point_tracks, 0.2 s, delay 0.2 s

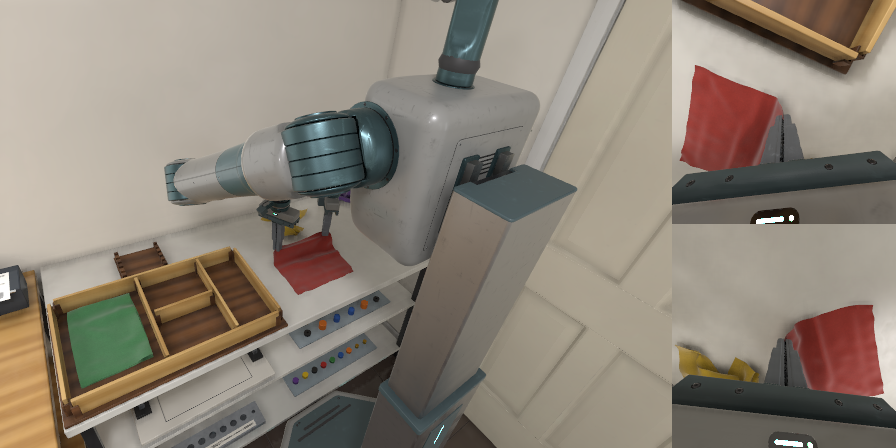R -41 29 1388, -15 81 57, 13 58 -80, 2. L -204 78 1282, -13 80 58, -91 -33 25, 2. Base. Camera 855, 12 -82 -56
0: (328.6, 203.9, 1.320)
1: (323.9, 228.9, 1.397)
2: (324.5, 232.4, 1.379)
10: (277.9, 217.5, 1.212)
11: (273.8, 244.3, 1.285)
12: (279.3, 246.5, 1.279)
base: (0.000, 0.000, 0.000)

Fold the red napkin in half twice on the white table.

0: (338.0, 206.0, 1.290)
1: (329.0, 230.5, 1.366)
2: (331.0, 234.0, 1.352)
10: (282.1, 221.6, 1.172)
11: (279.3, 246.4, 1.255)
12: (283.3, 249.5, 1.246)
